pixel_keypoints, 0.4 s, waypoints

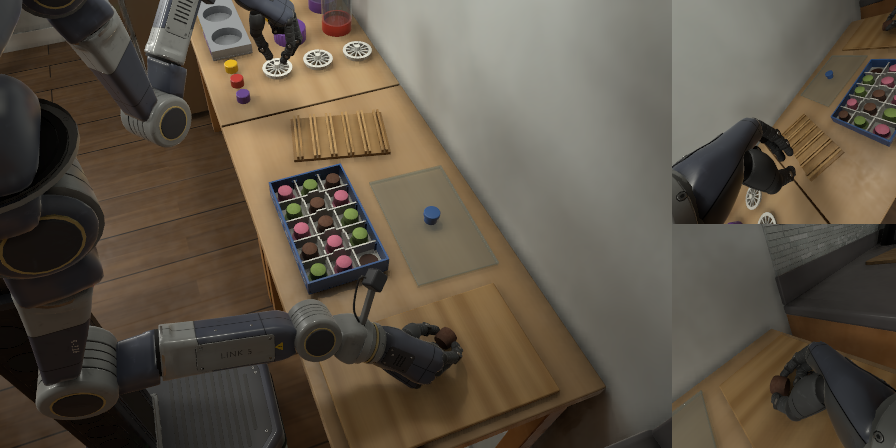R 170 182 883, 55 -7 83, 72 55 -43, 12, tips 15 29 124, 16 68 125, 6 43 72, -10 40 63, -21 39 57. L -114 -325 1062, 0 61 79, -100 -4 3, 13, tips 15 -33 124, 24 -61 126, 6 -61 126, -10 -40 66, -22 -39 59. Base. Camera 852, 0 -61 -79

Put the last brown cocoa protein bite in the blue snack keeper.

R588677464602654476613665483t500505499i500495499m500500495r500500495l500500497 L434158500429245500450246500t500500500i500501500m500500500r500500500l500500500 B500500500
